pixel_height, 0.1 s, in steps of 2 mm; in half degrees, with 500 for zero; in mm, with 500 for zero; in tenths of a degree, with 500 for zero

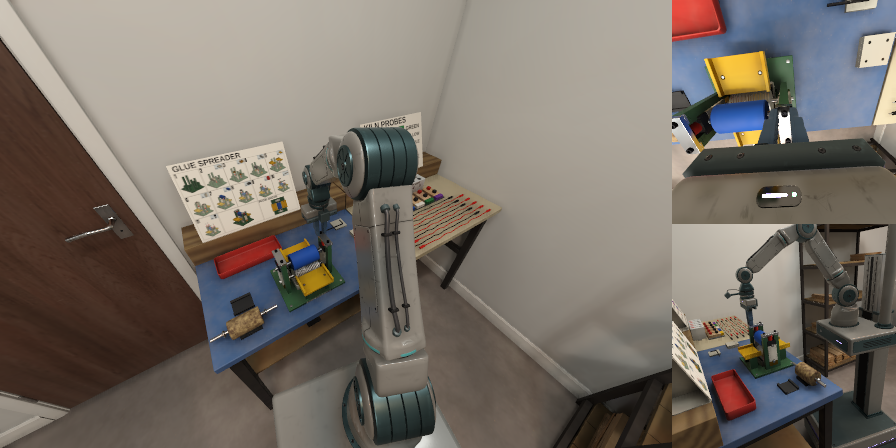R -55 552 587, 0 100 1, 87 0 50, 15. Base. Camera 1543, 0 66 75, 100 0 0

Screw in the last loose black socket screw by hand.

R320230495500440499500 B500500500
